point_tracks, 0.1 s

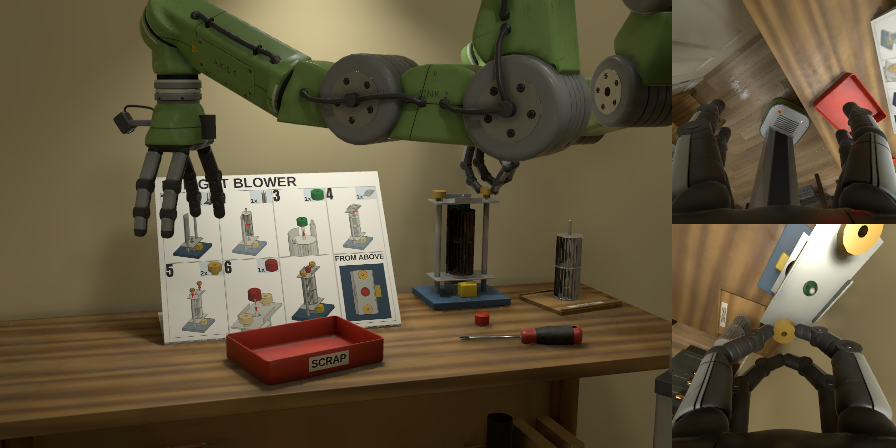R 310 -78 1655, 10 95 28, -75 -12 65, 20, tips 19 -17 146, 18 18 147, -18 5 142, -18 -5 142. L -202 -9 1090, 0 98 18, 30 -17 94, 126, tips 18 74 147, 18 -74 147, -18 -74 147, -18 74 147. Base. Camera 1298, 0 -98 -18
0: (488.0, 124.1, 1.621)
1: (499.5, 184.5, 1.642)
2: (482.1, 182.8, 1.667)
3: (0.019, -0.017, 0.146)
4: (0.018, 0.018, 0.147)
5: (-0.018, 0.005, 0.142)
6: (-0.018, -0.005, 0.142)
10: (178.3, 124.2, 1.068)
11: (205.9, 207.7, 1.158)
12: (153.3, 225.8, 1.021)
13: (0.018, 0.074, 0.147)
14: (0.018, -0.074, 0.147)
15: (-0.018, -0.074, 0.147)
16: (-0.018, 0.074, 0.147)
base: (0.000, 0.000, 0.000)

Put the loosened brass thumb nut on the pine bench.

0: (488.0, 123.6, 1.620)
1: (492.9, 183.1, 1.655)
2: (480.4, 182.7, 1.661)
3: (0.018, 0.010, 0.132)
4: (0.018, -0.020, 0.124)
5: (-0.018, -0.021, 0.126)
6: (-0.018, 0.020, 0.127)
10: (178.1, 124.3, 1.068)
11: (205.9, 207.7, 1.158)
12: (153.2, 225.9, 1.021)
